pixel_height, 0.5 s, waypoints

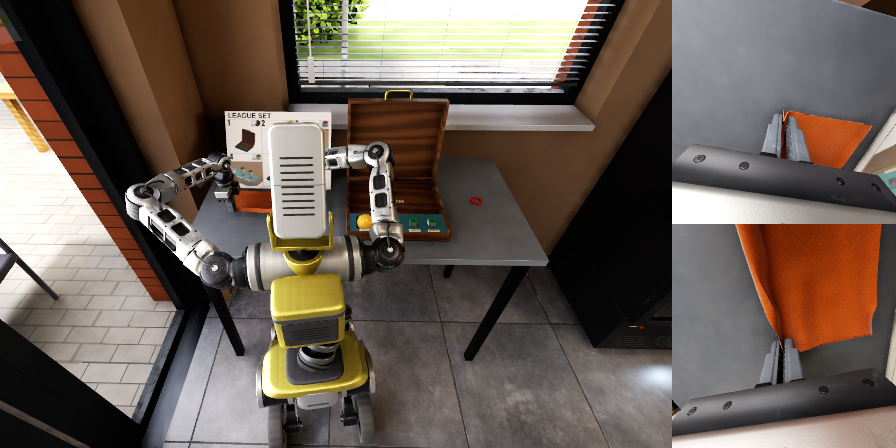R -142 843 961, -1 100 1, 5 -1 100, 5. L -400 845 974, 0 100 1, 5 -1 100, 8. Base. Camera 860, 0 69 72, 100 1 0

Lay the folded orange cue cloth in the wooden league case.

R299202037499500499495 L231200037499500500498 B500500500
